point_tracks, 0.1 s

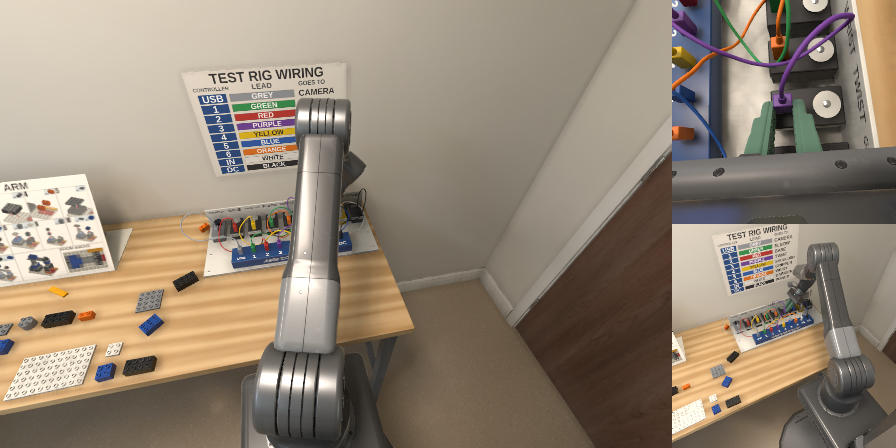R -90 -31 1020, -62 64 45, -20 -69 70, 16. Base. Head -12 44. Camera 755, 0 -72 -70
0: (330.0, 190.0, 0.965)
1: (309.5, 217.6, 1.007)
2: (308.0, 210.7, 1.033)
base: (0.000, 0.000, 0.000)
head: (-0.209, 0.769)

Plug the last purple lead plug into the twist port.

0: (330.0, 191.1, 0.968)
1: (309.3, 217.2, 1.015)
2: (308.5, 213.3, 1.029)
head: (-0.207, 0.767)
